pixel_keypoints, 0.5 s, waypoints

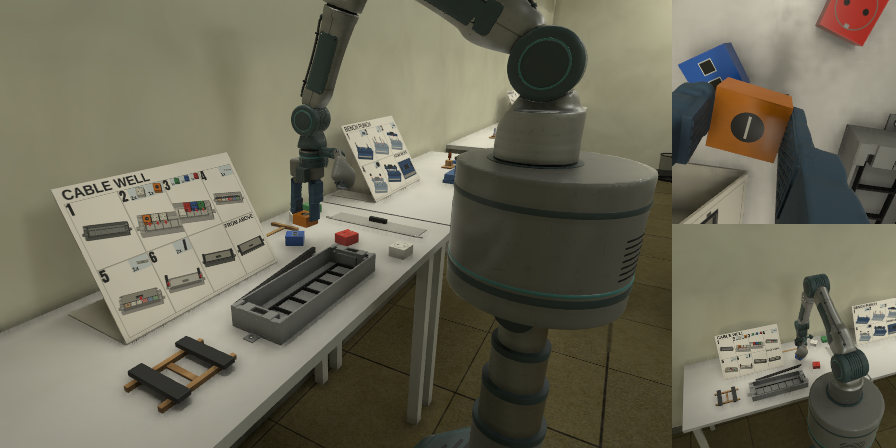R -60 -22 1164, 0 94 34, 77 22 -60, 49. Base. Camera 469, 0 -94 -34

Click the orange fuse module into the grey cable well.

R462451319454525323473533328 B500500500
